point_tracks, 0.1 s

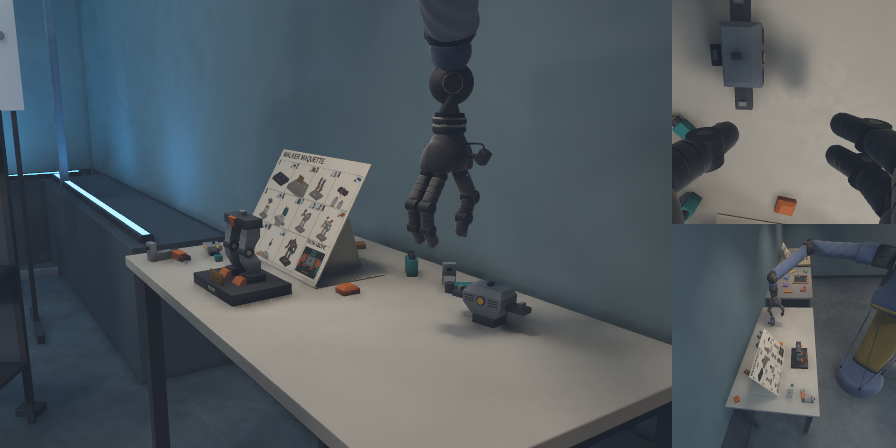R 199 11 1165, -1 98 22, -75 14 -64, 77, tips 0 -51 176, 15 49 178, -15 49 178. Base. Camera 437, 0 -98 -21
0: (446.4, 164.0, 1.139)
1: (459.9, 225.4, 1.196)
2: (425.8, 233.0, 1.134)
3: (0.000, -0.051, 0.176)
4: (0.015, 0.049, 0.178)
5: (-0.015, 0.049, 0.178)
base: (0.000, 0.000, 0.000)

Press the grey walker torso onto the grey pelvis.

0: (473.0, 176.5, 1.131)
1: (486.0, 237.3, 1.189)
2: (453.7, 246.5, 1.126)
